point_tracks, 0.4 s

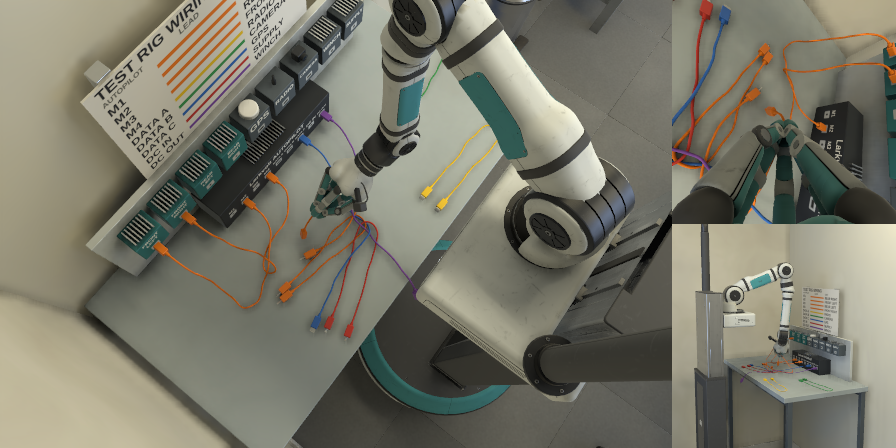R -36 -33 1222, -64 59 50, -52 -81 27, 2, tips 0 -8 150, 8 -2 151, 5 7 151, -6 9 152, -9 -4 151. Base. Camera 2126, 2 -29 -96
0: (354.1, 174.3, 1.163)
1: (321.3, 212.1, 1.219)
2: (316.2, 204.2, 1.225)
3: (0.000, -0.008, 0.150)
4: (0.008, -0.002, 0.151)
5: (0.005, 0.007, 0.151)
6: (-0.006, 0.009, 0.152)
7: (-0.009, -0.004, 0.151)
base: (0.000, 0.000, 0.000)

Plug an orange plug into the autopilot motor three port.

0: (354.8, 175.3, 1.190)
1: (324.9, 214.2, 1.247)
2: (317.6, 205.4, 1.251)
3: (0.000, 0.007, 0.141)
4: (-0.013, 0.004, 0.140)
5: (-0.008, -0.011, 0.140)
6: (0.008, -0.010, 0.140)
7: (0.013, 0.004, 0.140)
